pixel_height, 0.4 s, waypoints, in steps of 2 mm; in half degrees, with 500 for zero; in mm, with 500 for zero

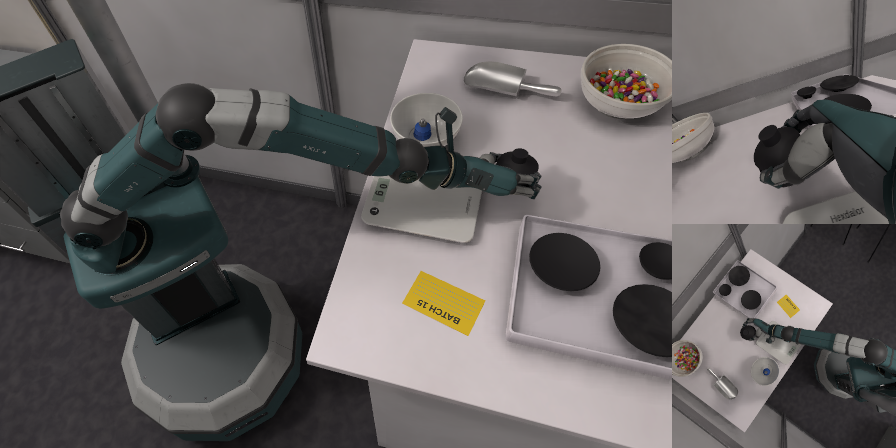R 262 774 622, 61 54 59, 70 0 -72, 63, tips 15 8 125, 21 84 125, 4 87 125. Camera 1711, -8 83 56, 100 10 0

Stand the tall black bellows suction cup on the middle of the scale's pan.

R449175469500500501485t501517499i500489499m500493499
